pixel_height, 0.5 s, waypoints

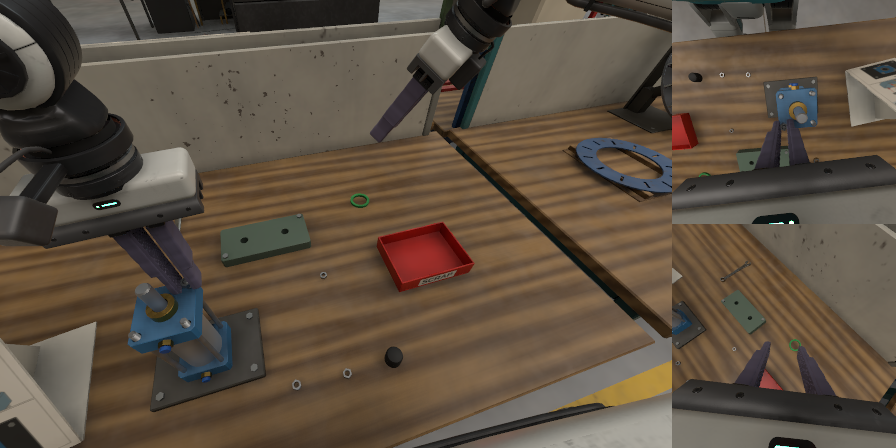R 89 239 446, -42 87 27, 55 0 84, 50. L -193 308 184, 0 100 -1, -94 0 -33, 12. Base. Camera 500, 0 74 67, 100 0 0

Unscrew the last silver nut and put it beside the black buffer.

R386124261500500501500 L183278192500370501488 B499500500
